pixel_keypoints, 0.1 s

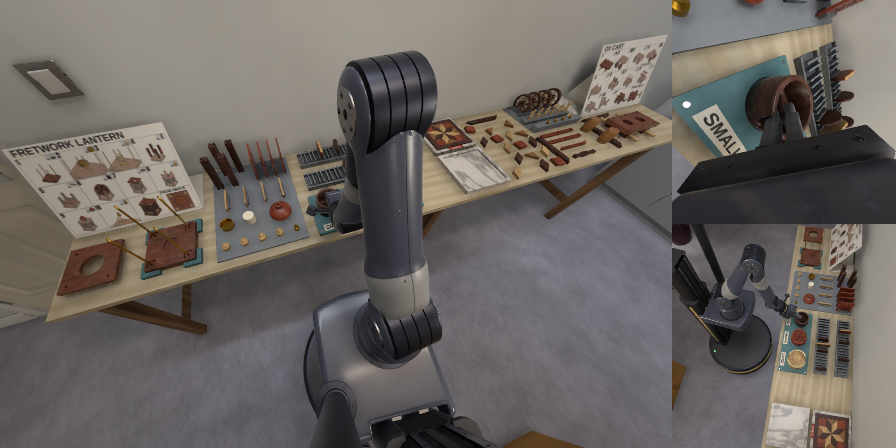R -22 -73 787, -24 -27 93, -21 -92 -32, 8. Base. Head -12 57. Camera 1486, 0 -54 -84

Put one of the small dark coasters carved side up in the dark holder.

R501479503494471501492465505 B500500500
